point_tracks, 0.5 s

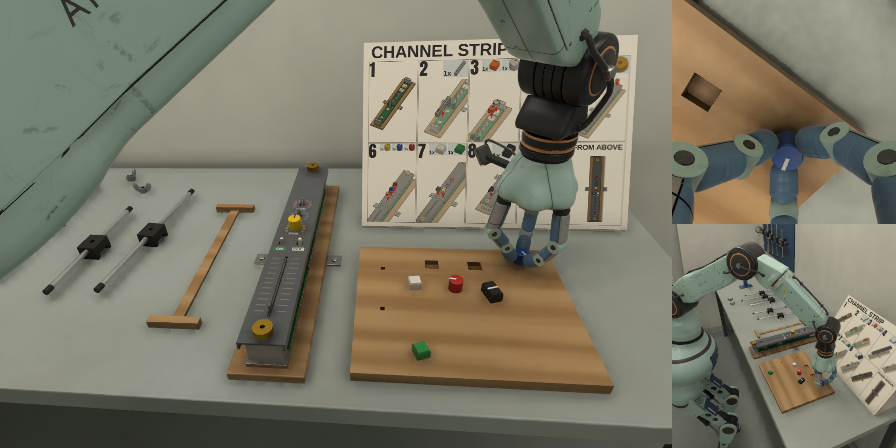R 257 39 602, 5 83 56, 100 -6 0, 13, tips 0 -13 146, 14 8 146, -12 7 146. Base. Camera 404, -5 -83 -56
0: (538.8, 174.1, 0.535)
1: (508.3, 251.6, 0.602)
2: (532.0, 250.2, 0.602)
3: (0.000, -0.013, 0.146)
4: (0.014, 0.008, 0.146)
5: (-0.012, 0.007, 0.146)
base: (0.000, 0.000, 0.000)

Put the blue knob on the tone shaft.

0: (534.9, 155.3, 0.521)
1: (509.2, 236.9, 0.588)
2: (523.3, 235.2, 0.590)
3: (0.000, 0.006, 0.135)
4: (-0.011, -0.006, 0.128)
5: (0.012, -0.007, 0.128)
